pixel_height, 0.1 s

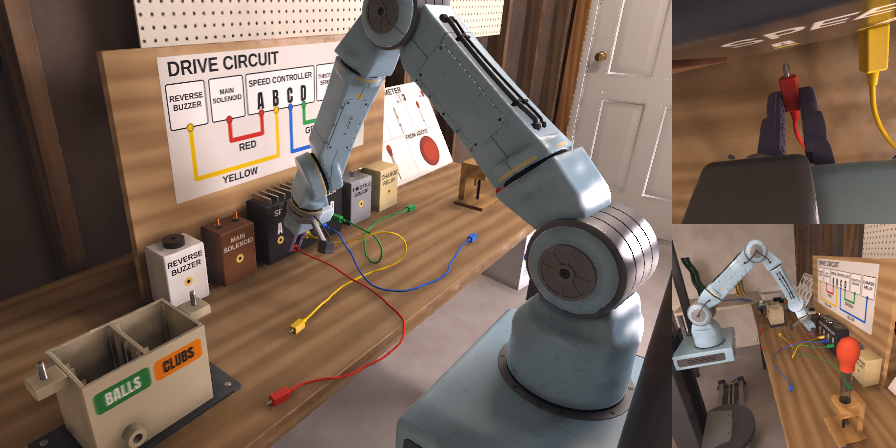R -93 466 942, -32 91 28, 65 0 76, 13. Camera 523, 0 41 91, 100 0 0

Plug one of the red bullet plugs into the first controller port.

R290242058500500500487
